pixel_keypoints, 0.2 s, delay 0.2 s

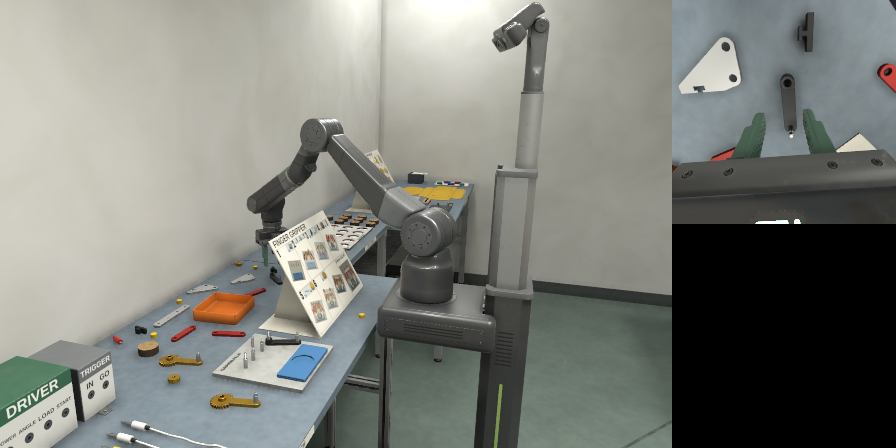R -227 136 1830, -1 97 23, 88 -10 46, 42. Base. Camera 644, 0 -97 -24

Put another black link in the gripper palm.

R438512509430561509446558509 B500500500
